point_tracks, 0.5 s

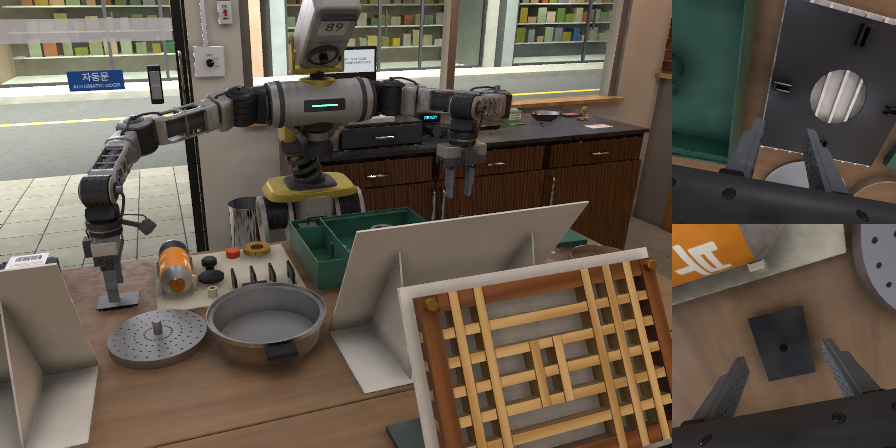R -458 130 1140, 1 93 36, 27 34 -90, 76. L 304 -80 1358, 1 93 36, 95 -12 28, 40. Base. Camera 564, -1 -93 -36
0: (105.3, 232.2, 1.097)
1: (116.9, 275.6, 1.183)
2: (112.5, 296.3, 1.096)
10: (461.1, 142.9, 1.315)
11: (468.2, 189.4, 1.366)
12: (446.7, 191.8, 1.350)
base: (0.000, 0.000, 0.000)

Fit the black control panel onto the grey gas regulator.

0: (106.4, 238.7, 1.101)
1: (117.9, 281.4, 1.188)
2: (113.6, 302.6, 1.101)
10: (461.1, 143.0, 1.315)
11: (468.2, 189.4, 1.366)
12: (446.7, 191.9, 1.350)
